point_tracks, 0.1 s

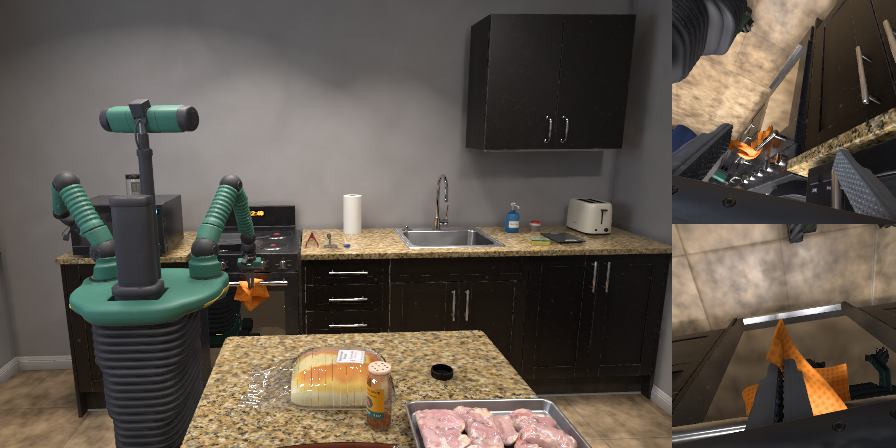R -420 303 2374, -2 92 40, -99 3 -12, 4. L -1060 115 2258, 65 65 38, -36 -18 92, 110. Base. Camera 1544, -1 -98 -20
0: (248.7, 262.9, 2.326)
1: (252.4, 284.3, 2.375)
2: (247.4, 284.5, 2.372)
10: (87.5, 231.0, 2.212)
11: (110.2, 244.5, 2.318)
12: (108.3, 250.7, 2.199)
base: (0.000, 0.000, 0.000)

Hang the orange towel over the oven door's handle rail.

0: (248.8, 268.6, 2.327)
1: (252.2, 289.0, 2.383)
2: (248.1, 289.1, 2.382)
10: (87.5, 231.0, 2.212)
11: (110.2, 244.5, 2.318)
12: (108.2, 250.7, 2.199)
